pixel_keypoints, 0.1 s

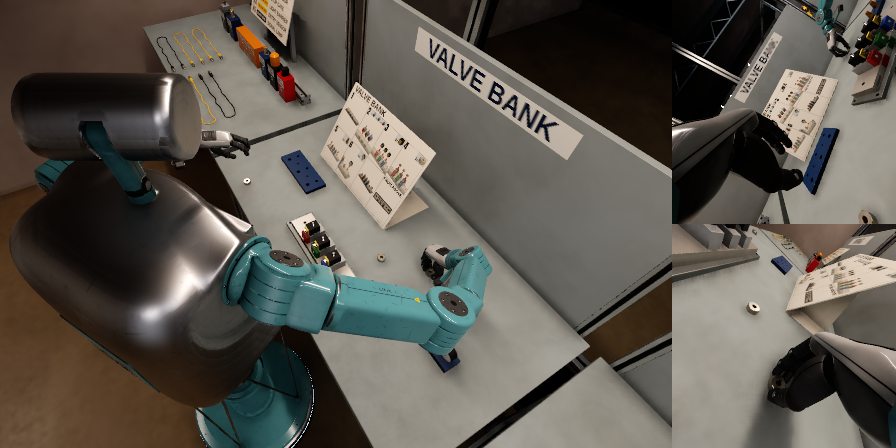R 282 140 1106, 0 61 79, -34 -75 57, 18, tips 15 29 125, 24 61 126, 6 62 126. L -309 -226 1187, 41 24 88, -90 27 34, 35, tips 15 -22 124, 24 -71 125, 7 -72 126. Base. Camera 977, 0 -61 -79

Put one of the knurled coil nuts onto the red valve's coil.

R602535500595573504591564496t501511497i499494498m500496498 L377368500t500500500i500500500 B500500500
